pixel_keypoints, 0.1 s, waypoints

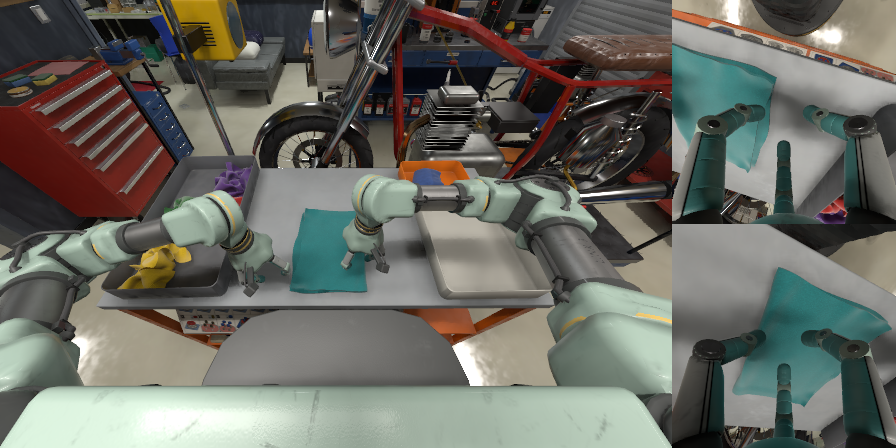R 53 85 604, -10 56 82, -99 -17 0, 46, tips 0 -32 147, 27 16 146, -27 16 146. L -164 113 570, 17 52 84, -70 66 -27, 50, tips 0 33 147, 29 -16 147, -29 -17 147. Base. Head 0 52. Camera 1489, 0 -61 -79

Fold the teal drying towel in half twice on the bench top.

R532518487535559485508547494t500499501i502501501m498501500 L415539505426585502450551504t500500500i500500500m500500500 B500500500 E500500
